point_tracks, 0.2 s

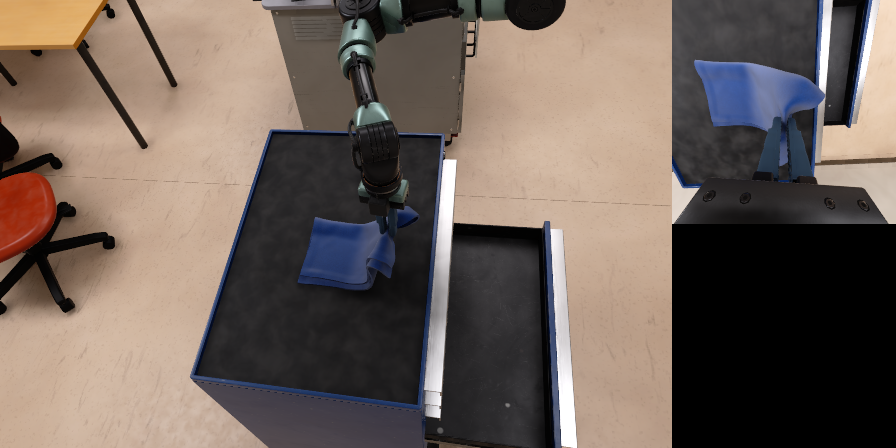R 101 9 1035, 15 56 81, 94 18 -29, 8. Camera 1971, -15 -56 -82
0: (382.6, 189.7, 0.938)
1: (380.3, 226.3, 1.040)
2: (394.3, 229.0, 1.031)

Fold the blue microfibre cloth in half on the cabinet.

0: (369.5, 180.1, 0.931)
1: (369.3, 218.1, 1.032)
2: (381.7, 220.4, 1.025)
